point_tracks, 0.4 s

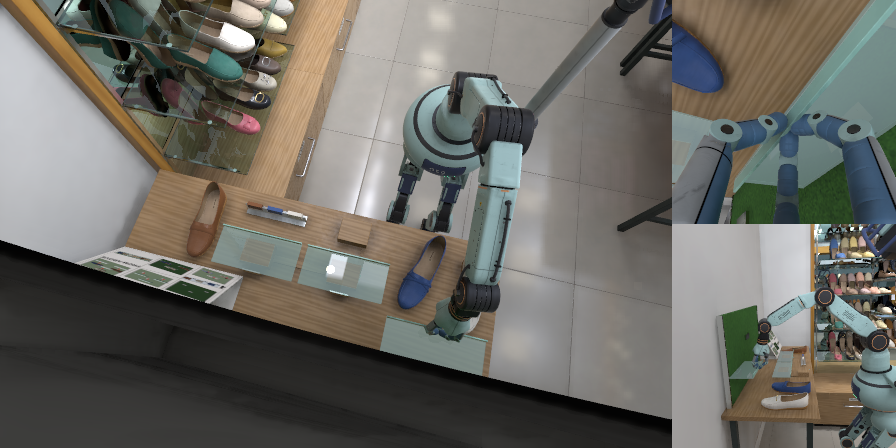R 278 280 1078, -10 51 85, -24 82 -52, 5, tips 0 -5 144, 7 11 142, -9 11 143. Base. Camera 1291, -1 -34 -94
0: (454.4, 312.9, 0.976)
1: (439.0, 322.7, 1.085)
2: (438.0, 331.6, 1.072)
3: (0.000, -0.005, 0.144)
4: (0.007, 0.011, 0.142)
5: (-0.009, 0.011, 0.143)
base: (0.000, 0.000, 0.000)

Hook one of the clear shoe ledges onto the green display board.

0: (453.4, 313.0, 0.985)
1: (438.0, 323.7, 1.093)
2: (437.3, 330.7, 1.082)
3: (0.000, 0.007, 0.137)
4: (0.001, 0.002, 0.136)
5: (-0.002, 0.001, 0.138)
